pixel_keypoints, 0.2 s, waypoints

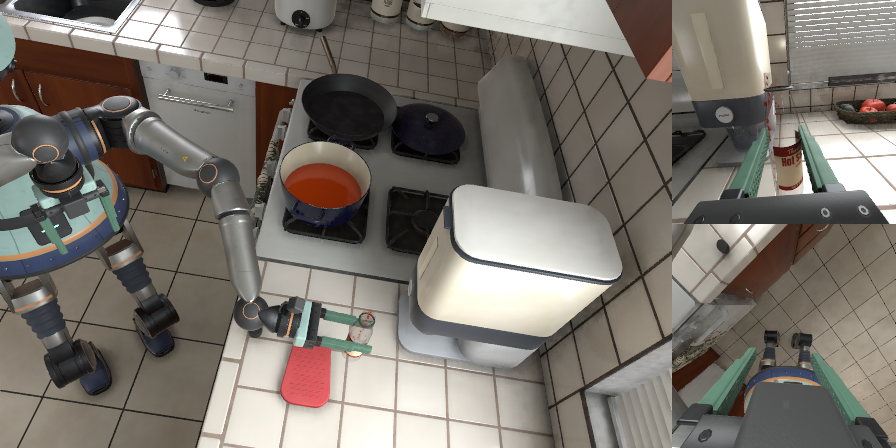R -440 20 825, -13 60 79, -78 43 -46, 80. L 59 221 911, 97 23 10, -11 77 -63, 40. Camera 981, 13 -60 -79

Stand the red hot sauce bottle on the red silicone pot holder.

R231449500 L466669523524700526525665517
